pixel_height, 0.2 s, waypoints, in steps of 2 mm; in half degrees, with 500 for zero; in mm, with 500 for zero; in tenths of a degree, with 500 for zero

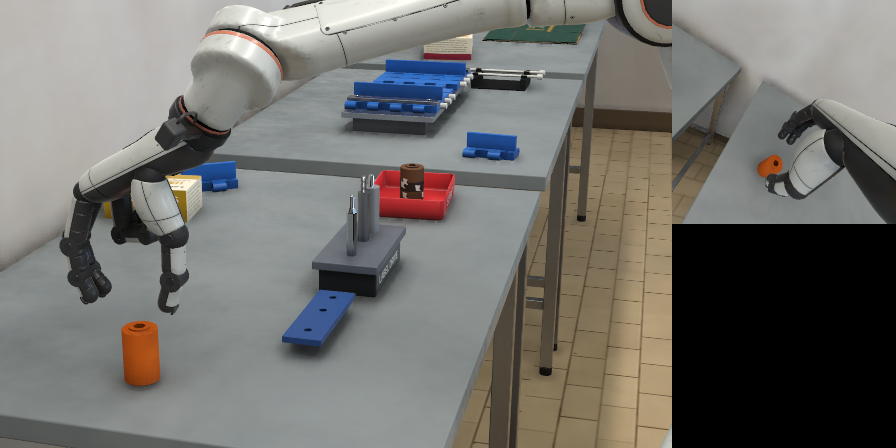R -223 440 1131, 0 100 0, -91 0 41, 72, tips 22 20 177, 34 113 179, 9 113 178, -14 57 94, -30 55 85. Base. Camera 1404, 0 31 95, 100 0 0

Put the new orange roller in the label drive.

R131290481500500500499t500500500i500499500m500500500r500500500l500500500 B500500500
